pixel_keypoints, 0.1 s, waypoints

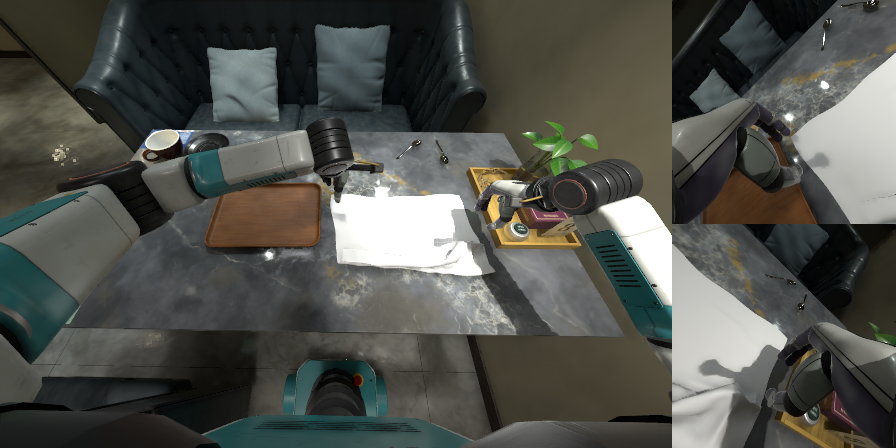R 373 -20 555, 0 61 79, 2 -79 61, 44, tips 15 18 122, 24 77 123, 6 77 123, -8 31 78, -18 32 70. L 7 -89 586, -2 62 79, -5 79 -62, 44, tips 15 -18 122, 24 -77 123, 6 -77 123, -9 -31 79, -18 -32 70. Camera 562, 0 -53 -85

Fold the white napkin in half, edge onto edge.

R665407579644477564635454556t500500500i500500500m500500500r500500499l501500499 L503388550501455553502433540t500500500i500500500m500500500r500500499l501499501
